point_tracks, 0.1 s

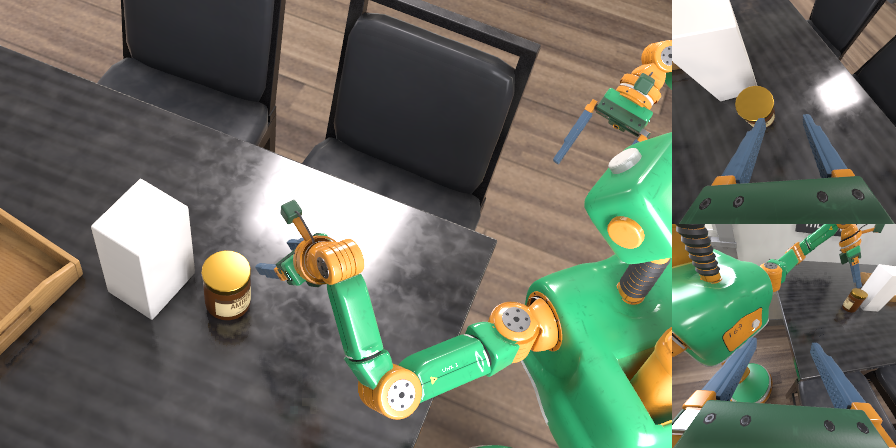R 411 -88 1460, -57 82 2, -79 -55 27, 80. L -92 53 1408, -43 1 90, 74 -57 35, 55. Camera 1349, 7 -58 -81
0: (623.9, 110.2, 1.458)
1: (608.8, 186.2, 1.446)
2: (556.6, 154.1, 1.474)
10: (307.1, 258.1, 1.300)
11: (295.0, 242.4, 1.422)
12: (259.4, 269.8, 1.395)

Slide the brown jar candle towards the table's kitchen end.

0: (624.0, 110.2, 1.458)
1: (609.0, 186.1, 1.447)
2: (556.7, 154.1, 1.474)
10: (280.1, 244.1, 1.316)
11: (261.6, 235.1, 1.435)
12: (231.4, 264.4, 1.403)
